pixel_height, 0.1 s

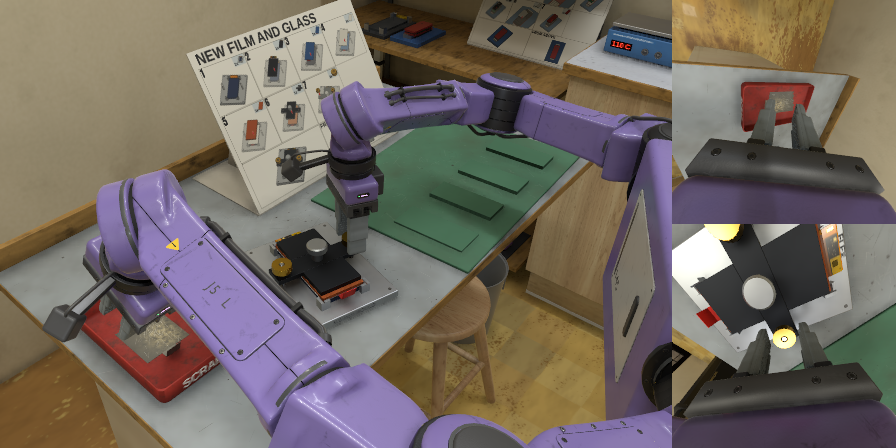R 22 597 776, 0 100 0, -33 0 95, 41. L -240 495 500, -38 86 33, -65 -50 57, 26. Base. Camera 654, 0 59 80, 100 0 0

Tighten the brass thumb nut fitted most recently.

R350235058500500500476 L122314159 B500500500
